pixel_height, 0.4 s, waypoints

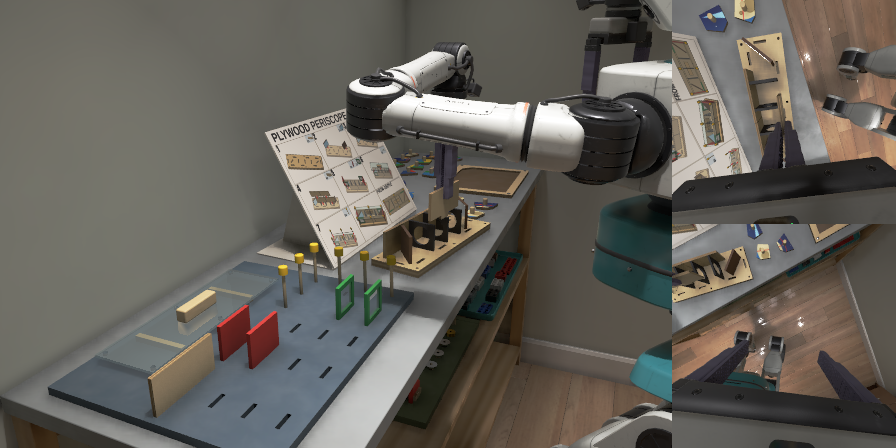R 553 188 1216, 0 100 0, 88 0 48, 128. L 211 346 1153, 0 100 0, 79 0 -61, 5. Base. Camera 483, -1 34 94, 100 2 0

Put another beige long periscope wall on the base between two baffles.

L444206105500500500495 B500500500
